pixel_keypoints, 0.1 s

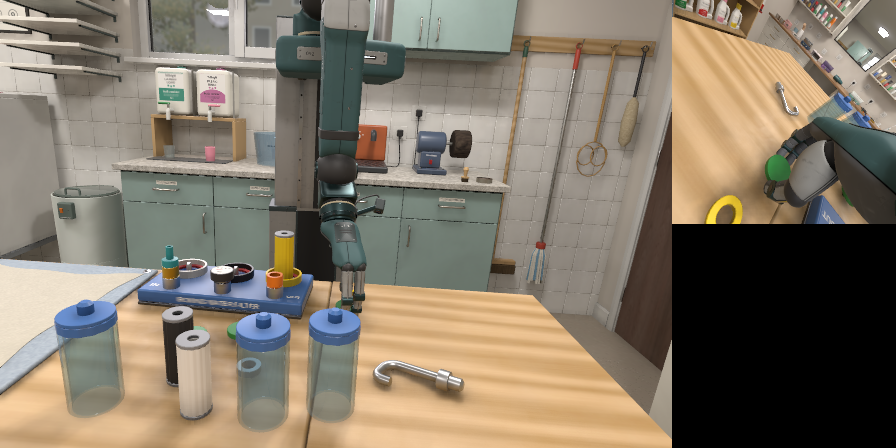R 20 133 671, -5 96 27, 14 27 -95, 35, tips 15 22 124, 21 72 125, 4 71 125. Base. Camera 325, 5 -96 -26

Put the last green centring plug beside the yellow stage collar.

R515516500508606504514631497t500498500i500502500m500502500 B500500500
